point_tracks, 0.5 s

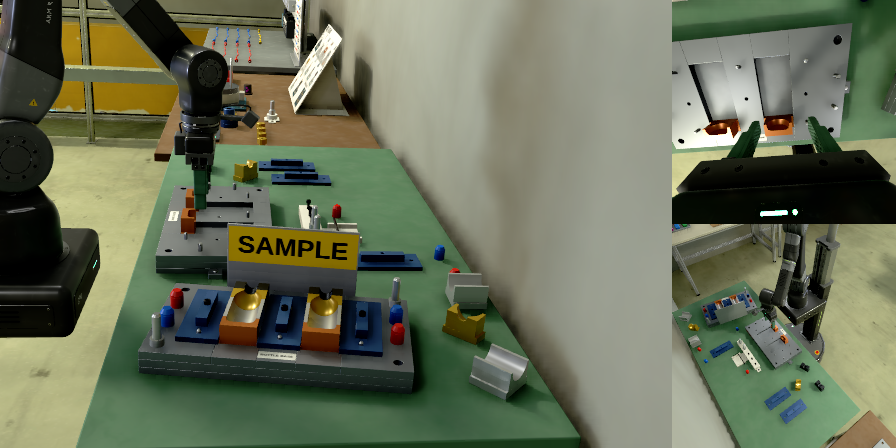R -242 -53 1300, -6 93 37, 12 38 -92, 68. Base. Camera 1412, 6 -93 -37
0: (199.9, 128.8, 1.256)
1: (201.9, 185.7, 1.341)
2: (199.2, 202.3, 1.260)
base: (0.000, 0.000, 0.000)

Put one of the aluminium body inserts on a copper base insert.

0: (275.1, 138.4, 1.211)
1: (274.8, 196.7, 1.297)
2: (276.1, 214.6, 1.216)
